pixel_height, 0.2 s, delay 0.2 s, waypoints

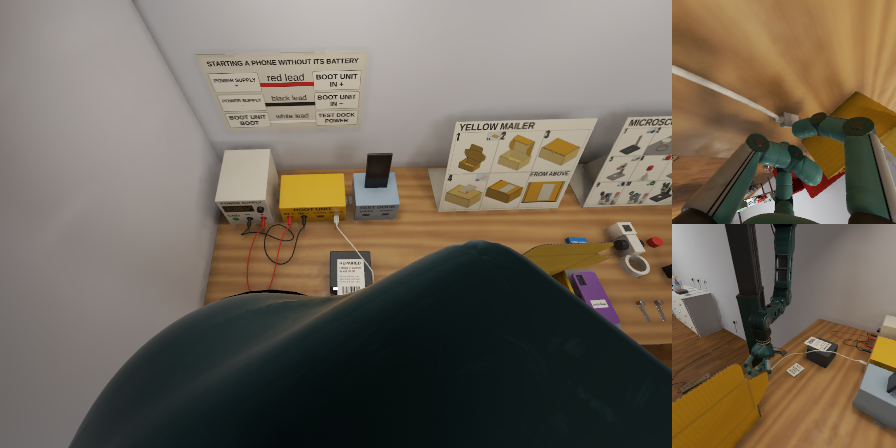R 343 830 131, 52 83 19, 78 -56 29, 28, tips 0 28 103, 16 9 137, -16 9 137. Base. Head -42 62. Camera 848, 0 88 47, 100 0 0

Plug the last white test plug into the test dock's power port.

R457321018500500500501t500500502i500500500m500500500 B500500500 E501500
